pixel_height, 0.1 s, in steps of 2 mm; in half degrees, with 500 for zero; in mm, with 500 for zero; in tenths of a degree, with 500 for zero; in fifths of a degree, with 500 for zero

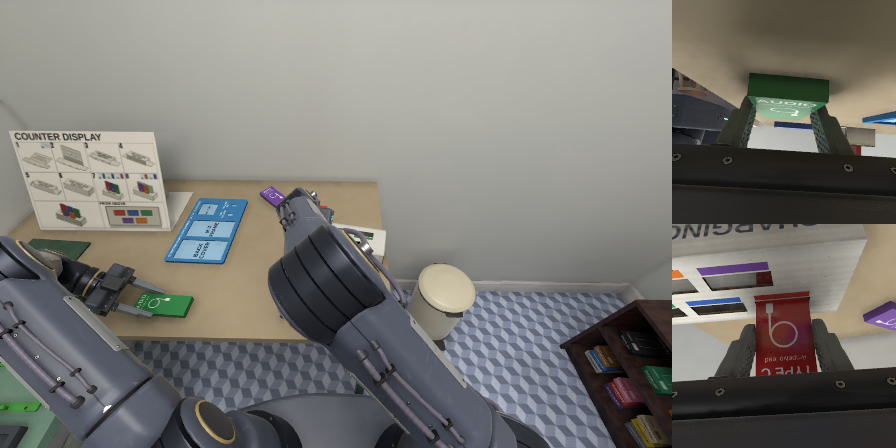R -52 572 545, 12 79 60, -98 0 19, 52. L -461 648 328, 79 61 -6, 7 0 100, 52. Base. Head 2 47. Camera 1467, 0 73 68, 100 0 0

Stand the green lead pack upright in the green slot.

R317219447500500500524 L152302409500500500494 B500500500
